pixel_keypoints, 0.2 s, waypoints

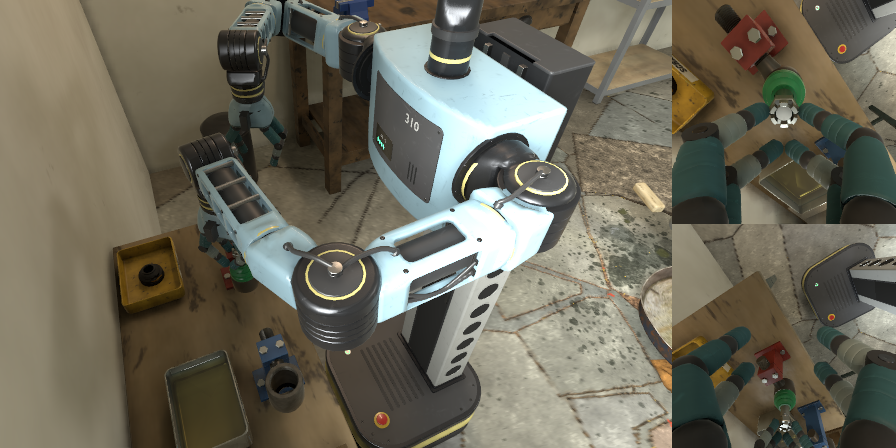R -163 -147 903, 0 69 72, 99 7 -7, 56, tips 19 -36 131, 19 36 131, -19 37 131, -19 -36 131. L -188 58 794, 0 69 73, 96 21 -20, 23, tips 19 20 131, 19 -20 131, -19 -8 127, -19 9 127. Base. Camera 778, 0 -69 -72

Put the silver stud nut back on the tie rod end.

R413318500403393500440396500t500500500i500500500m500500500r500500500 L385477500412552498383541502t500509500i500492500m500485503r500515503
